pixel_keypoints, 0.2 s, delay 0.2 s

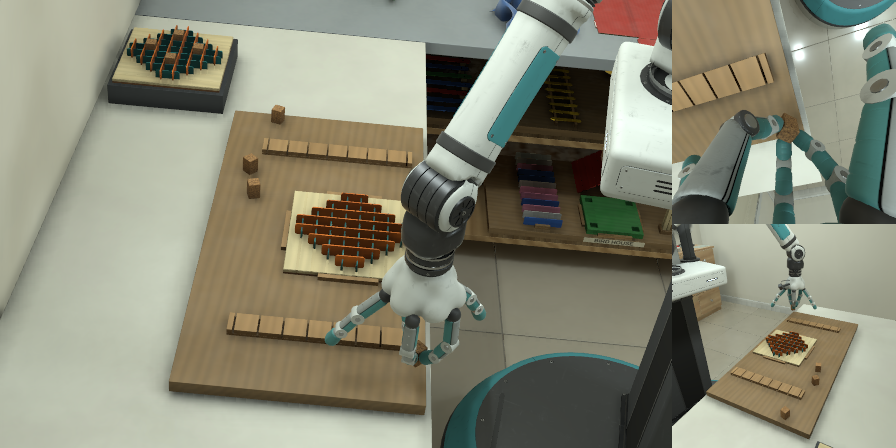R 103 162 1387, -6 77 63, 28 62 -73, 14, tips 0 -14 147, 104 -34 136, 10 15 147, -8 11 146, -104 -34 137. Camera 1068, 7 -78 -63

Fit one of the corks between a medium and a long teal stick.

R575515523573610518571626525t500505497i494502504m496493496r501499499l508503505
